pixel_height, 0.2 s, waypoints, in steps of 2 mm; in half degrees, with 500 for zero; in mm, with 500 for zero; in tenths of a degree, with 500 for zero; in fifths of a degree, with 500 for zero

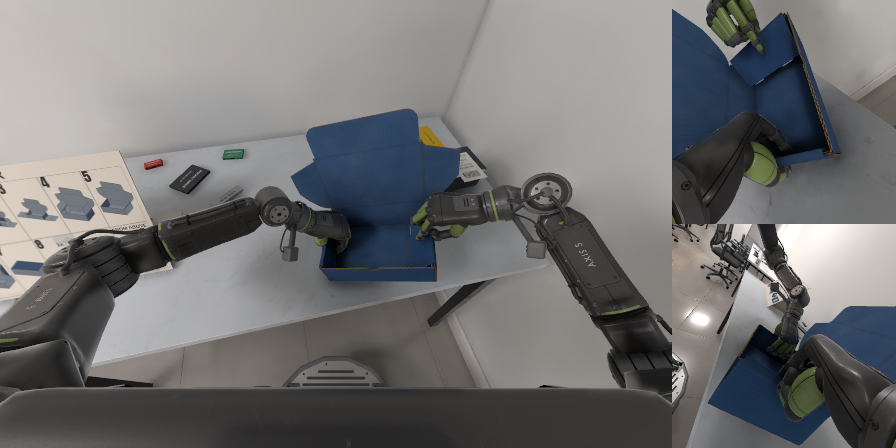R 185 479 300, -33 94 5, -93 -33 14, 0, tips 21 41 82, 17 49 125, 6 47 73, -10 43 62, -24 40 53. L 1 585 330, 11 99 1, -98 11 -18, 5, tips 5 -27 124, 21 -45 122, 6 -49 123, -13 -54 122, -28 -74 109. Base. Head 0 55. Camera 1418, 0 82 57, 100 0 0

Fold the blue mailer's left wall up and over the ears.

R411239467502512503500t497502487i500498499m501496498r500497499l502499504 L337249416500499502496t511474494i500501500m500506497r501508496l501499500 B500500500
